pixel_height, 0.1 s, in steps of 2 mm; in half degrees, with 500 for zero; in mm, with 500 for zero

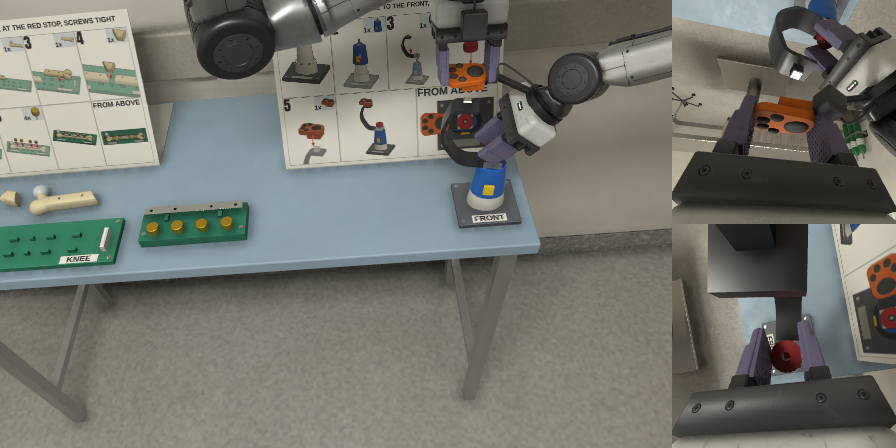R 195 690 672, -64 77 2, 2 0 100, 30. L 143 538 673, 1 94 -34, 100 0 2, 55. Camera 1637, -7 79 61, 100 8 0

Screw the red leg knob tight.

R488144473500514500471 L466071550500500500490
